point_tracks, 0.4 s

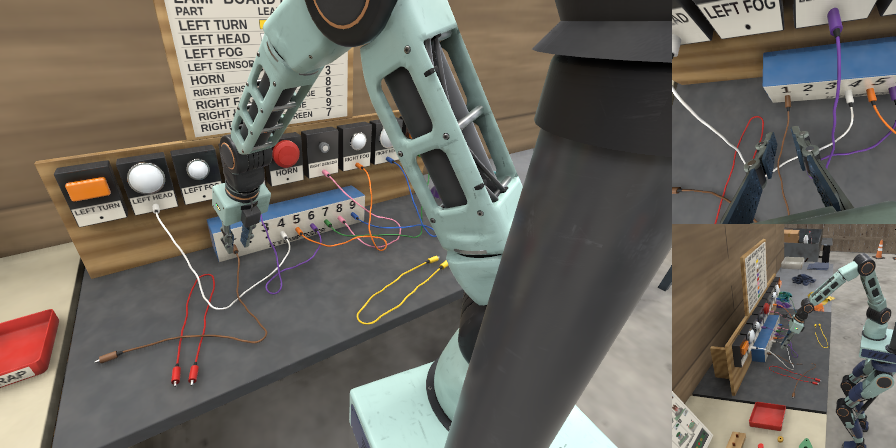R -229 41 783, -28 58 76, 78 -33 54, 28. Base. Camera 558, -1 -86 -52
0: (239.4, 208.7, 0.692)
1: (226.5, 244.3, 0.770)
2: (245.7, 236.9, 0.796)
base: (0.000, 0.000, 0.000)

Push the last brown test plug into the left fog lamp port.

0: (226.3, 220.8, 0.642)
1: (206.2, 264.8, 0.698)
2: (222.0, 252.3, 0.735)
